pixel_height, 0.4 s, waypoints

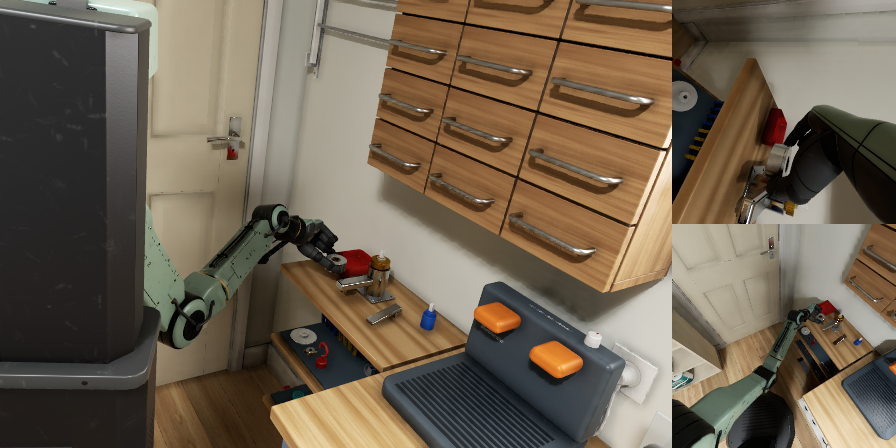R 96 625 1251, 81 58 3, -4 -1 100, 34, tips 20 19 149, 19 90 150, 8 54 76, -13 52 67. Base. Camera 701, 6 38 92, 99 -16 0

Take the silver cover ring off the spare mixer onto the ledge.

R325277023500500500485t502528494i504473494m500500500r500500501 B500500500
